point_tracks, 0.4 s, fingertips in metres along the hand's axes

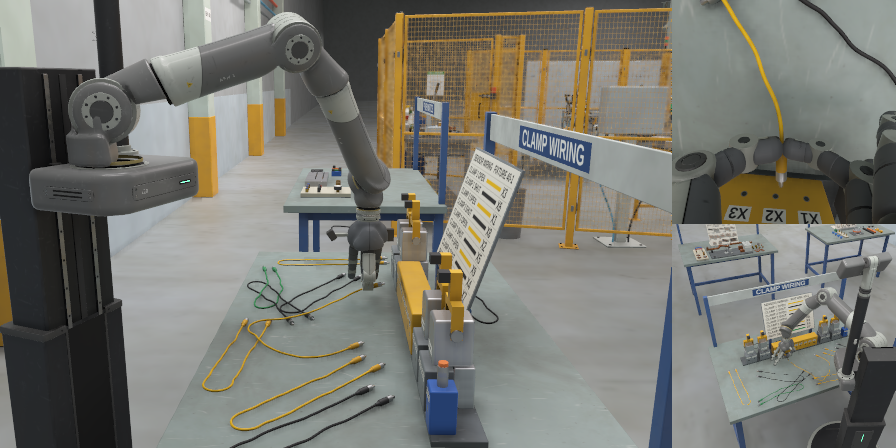R 77 159 1566, -1 97 22, -4 -22 97, 0, tips 0 -13 158, 30 107 171, 0 8 160, -30 104 173. Base. Camera 1409, 0 -97 -22
0: (366.5, 239.9, 1.539)
1: (365.8, 287.2, 1.556)
2: (365.0, 284.6, 1.576)
3 thumb: (0.000, -0.013, 0.158)
4 index: (0.030, 0.107, 0.171)
5 middle: (0.000, 0.008, 0.160)
6 ring: (-0.030, 0.104, 0.173)
base: (0.000, 0.000, 0.000)

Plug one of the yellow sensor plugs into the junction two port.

0: (366.4, 240.1, 1.540)
1: (366.1, 287.3, 1.557)
2: (365.4, 284.8, 1.576)
3 thumb: (0.000, -0.011, 0.156)
4 index: (0.030, 0.113, 0.166)
5 middle: (0.000, 0.004, 0.158)
6 ring: (-0.030, 0.105, 0.171)
